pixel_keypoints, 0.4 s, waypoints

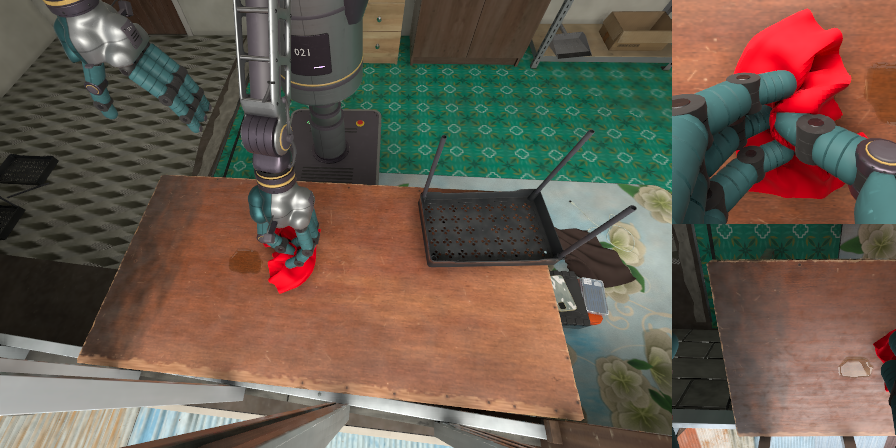R -447 -276 747, 5 48 87, 99 6 -10, 202, tips 0 -119 232, 37 116 235, 0 116 235, -37 116 235. L -120 72 831, 3 70 71, -99 -6 11, 0, tips 0 6 227, 37 -2 229, 0 -21 236, -37 -2 230. Camera 803, -5 -48 -88

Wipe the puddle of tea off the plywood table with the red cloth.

R284261500275328500360332500t500500500i500500500 L421514497425565485432566485t500487493i500501500m500520492r500501500
